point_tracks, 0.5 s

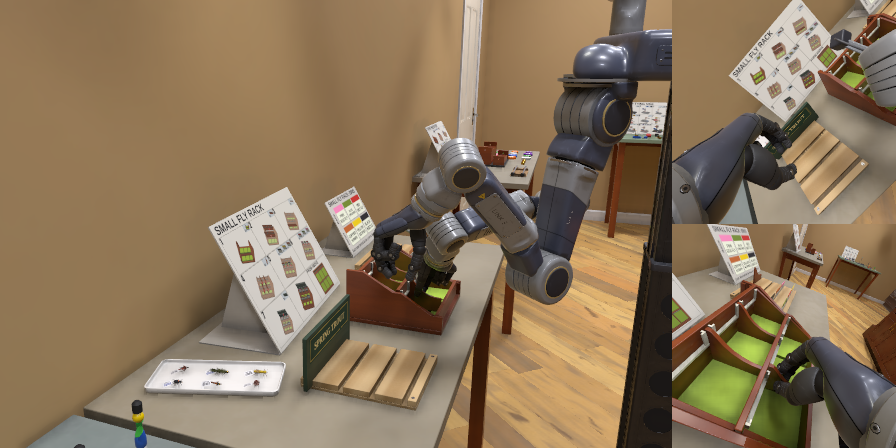R 196 157 1357, -29 86 42, 41 -29 87, 0, tips 16 38 125, 25 53 126, 7 54 125, -10 42 56, -22 41 51. L 116 86 1039, 0 96 26, 81 15 -57, 24, tips 15 -27 124, 23 -66 126, 7 -66 125, -10 -40 66, -22 -39 59. Base. Camera 576, 0 -96 -26
0: (437.1, 246.7, 1.306)
1: (417.1, 291.2, 1.348)
2: (419.6, 287.9, 1.366)
3: (0.016, 0.038, 0.125)
4: (0.025, 0.053, 0.126)
5: (0.007, 0.054, 0.125)
6: (-0.010, 0.042, 0.056)
7: (-0.022, 0.041, 0.051)
10: (401.0, 206.0, 1.008)
11: (409.8, 273.1, 1.027)
12: (388.7, 268.2, 1.052)
13: (0.015, -0.027, 0.124)
14: (0.023, -0.066, 0.126)
15: (0.007, -0.066, 0.125)
16: (-0.010, -0.040, 0.066)
17: (-0.022, -0.039, 0.059)
base: (0.000, 0.000, 0.000)

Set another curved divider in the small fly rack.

0: (437.0, 251.7, 1.310)
1: (417.1, 295.9, 1.352)
2: (419.5, 292.6, 1.369)
3: (0.019, 0.060, 0.116)
4: (0.021, 0.041, 0.121)
5: (0.006, 0.045, 0.120)
6: (-0.010, 0.043, 0.056)
7: (-0.021, 0.041, 0.052)
10: (400.8, 206.1, 1.008)
11: (409.7, 273.3, 1.027)
12: (388.4, 268.3, 1.052)
14: (0.023, -0.067, 0.126)
16: (-0.010, -0.040, 0.065)
